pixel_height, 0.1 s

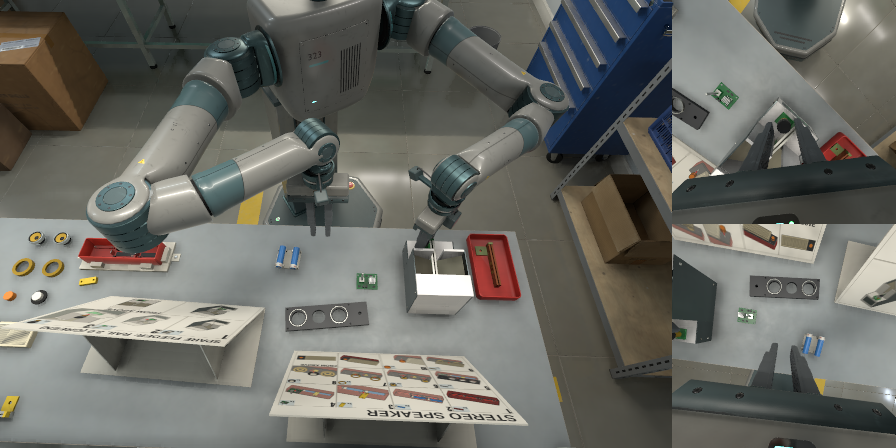R -40 743 425, 0 99 -17, -100 0 3, 24. L 228 804 430, -1 100 0, 64 0 76, 39. Base. Camera 919, 0 86 51, 100 0 0

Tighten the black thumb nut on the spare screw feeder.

R320229176500500500499 L424239115500434500500 B500500500
